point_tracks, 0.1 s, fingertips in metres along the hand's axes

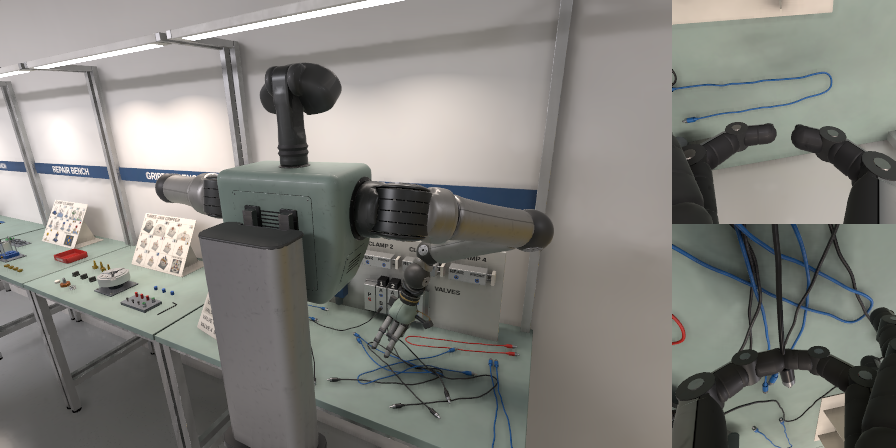R 185 365 1147, -23 92 33, -65 11 -75, 0, tips 0 -8 128, 23 78 145, 0 4 130, -23 78 145. L -313 156 1500, 10 93 35, -66 -19 72, 11, tips 0 15 129, 23 -101 130, 0 -14 131, -23 -101 130. Base. Camera 793, -5 -95 -31
0: (404.9, 306.9, 1.107)
1: (395.5, 337.8, 1.154)
2: (392.1, 340.0, 1.139)
3 thumb: (0.000, -0.008, 0.128)
4 index: (0.023, 0.078, 0.145)
5 middle: (0.000, 0.004, 0.130)
6 ring: (-0.023, 0.078, 0.145)
10: (253.7, 234.0, 1.458)
11: (257.0, 259.8, 1.511)
12: (260.9, 261.8, 1.489)
13 thumb: (0.000, 0.015, 0.129)
14 index: (0.023, -0.101, 0.130)
15 middle: (0.000, -0.014, 0.131)
16 ring: (-0.023, -0.101, 0.130)
base: (0.000, 0.000, 0.000)

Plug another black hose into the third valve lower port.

0: (405.6, 303.7, 1.121)
1: (396.3, 333.9, 1.170)
2: (392.2, 335.5, 1.157)
3 thumb: (0.000, -0.003, 0.125)
4 index: (0.023, 0.077, 0.145)
5 middle: (0.000, -0.004, 0.125)
10: (253.7, 234.0, 1.459)
11: (257.0, 259.8, 1.511)
12: (260.9, 261.9, 1.489)
13 thumb: (0.000, 0.016, 0.129)
14 index: (0.023, -0.103, 0.129)
16 ring: (-0.023, -0.103, 0.129)
